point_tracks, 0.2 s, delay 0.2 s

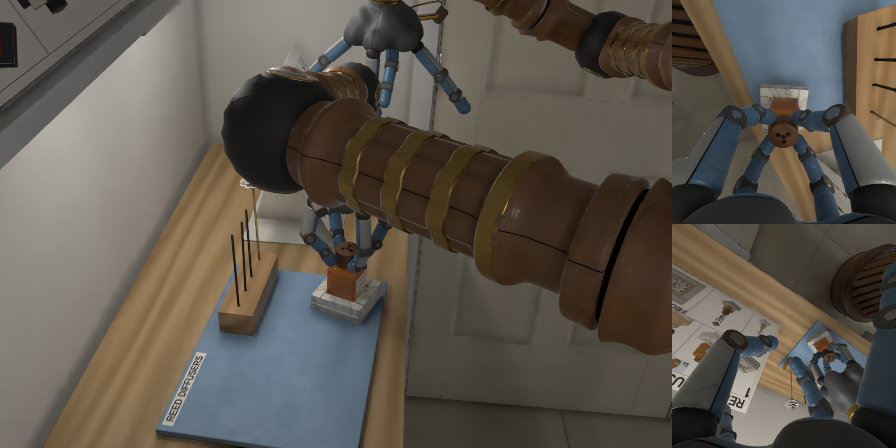R 77 -209 1260, -2 85 53, -33 49 -80, 30, tips 0 -25 179, 146 0 158, 0 24 178, -146 0 158. L 19 48 1190, -2 85 53, -94 17 -31, 38, tips 0 28 179, 29 0 179, 0 -29 179, -28 0 179. Camera 787, 2 -85 -53
0: (382.8, 35.1, 1.197)
1: (383.0, 97.9, 1.280)
2: (374.9, 108.2, 1.240)
3: (0.000, -0.025, 0.179)
4: (0.146, 0.000, 0.158)
5: (0.000, 0.024, 0.178)
6: (-0.146, 0.000, 0.158)
10: (348.3, 188.4, 1.126)
11: (330.0, 255.4, 1.181)
12: (362.6, 248.8, 1.199)
13: (0.000, 0.028, 0.179)
14: (0.029, 0.000, 0.179)
15: (0.000, -0.029, 0.179)
16: (-0.028, 0.000, 0.179)

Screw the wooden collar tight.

0: (382.8, 35.2, 1.197)
1: (383.0, 97.9, 1.281)
2: (374.8, 108.3, 1.240)
3: (0.000, -0.025, 0.178)
5: (0.000, 0.025, 0.178)
10: (348.5, 188.9, 1.126)
11: (333.6, 252.6, 1.189)
12: (359.1, 252.3, 1.191)
13: (0.000, 0.022, 0.176)
14: (0.019, 0.000, 0.174)
15: (0.001, -0.022, 0.175)
16: (-0.019, 0.000, 0.175)
